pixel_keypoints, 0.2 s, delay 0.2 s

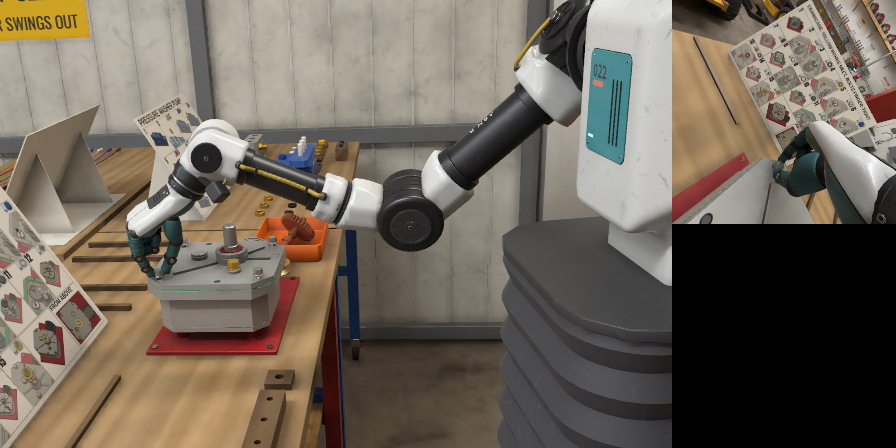R -285 70 1133, -4 86 51, -93 15 -32, 0, tips 15 36 124, 16 58 126, 7 44 70, -10 40 61, -21 40 55. Base. Camera 1442, -4 -94 -32

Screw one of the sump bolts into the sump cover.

R319454531326564495319563506t502517494i503483493m500500496r500500497l500500497 B500500500
